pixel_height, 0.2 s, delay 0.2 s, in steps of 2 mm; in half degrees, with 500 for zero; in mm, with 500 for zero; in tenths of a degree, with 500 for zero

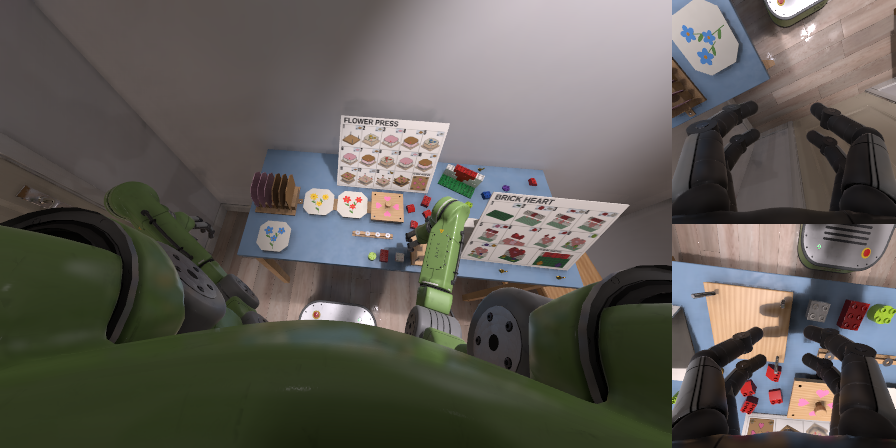R 312 790 278, 1 100 0, -100 1 -4, 44, tips 18 -30 146, 18 30 146, -18 30 146, -18 -30 146. L -443 675 246, 0 100 -1, -54 -1 -84, 58, tips 19 37 146, 18 -37 147, -18 -37 147, -18 37 146. Base. Camera 1666, 0 91 42, 100 0 0

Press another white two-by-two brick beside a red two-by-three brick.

R410247433500442501503t500499501i500502501m500502501r500498501 L196241496500500500499i500500500m500500500r500500500 B500500500
